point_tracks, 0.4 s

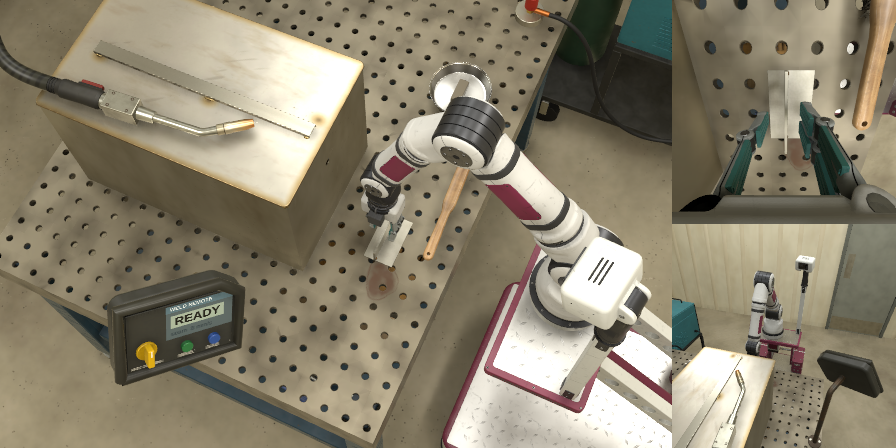R 108 3 2084, 7 40 91, 90 37 -23, 40. Camera 1976, -6 -40 -91
0: (382.2, 201.7, 1.974)
1: (371.1, 219.6, 2.091)
2: (395.4, 229.5, 2.077)

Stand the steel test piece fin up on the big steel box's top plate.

0: (382.6, 206.8, 1.995)
1: (371.5, 224.2, 2.112)
2: (395.6, 234.2, 2.098)
